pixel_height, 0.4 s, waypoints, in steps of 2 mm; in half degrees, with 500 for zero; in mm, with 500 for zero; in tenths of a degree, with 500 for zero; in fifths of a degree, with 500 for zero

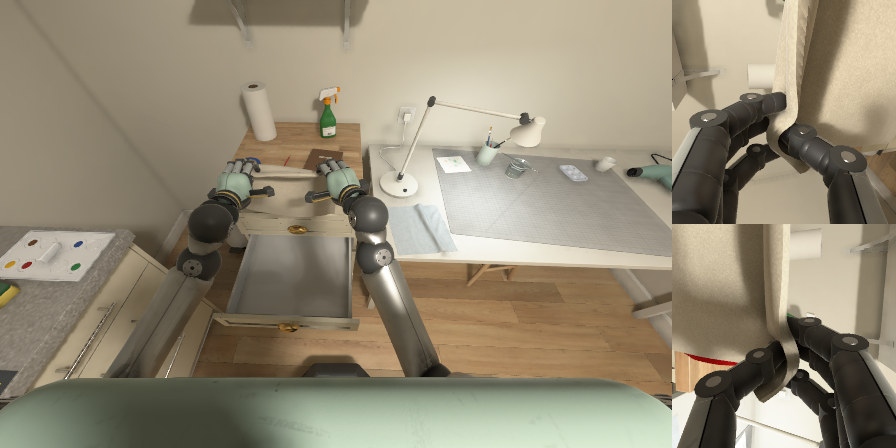R -22 395 489, -37 26 89, -10 -97 24, 1, tips 0 -6 144, 23 3 146, 0 12 149, -23 -7 142. L -238 399 488, 0 26 97, 0 97 -26, 4, tips 0 2 143, 23 -6 144, 0 -20 147, -23 -3 143. Base. Head 0 52. Camera 1502, 0 79 61, 100 0 0

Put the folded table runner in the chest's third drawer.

R327170554500500500499t500518490i500492495m500481492r500498499 L247172552500499500496t500484490i500504498m500514496r500503499 B500550500 E499500
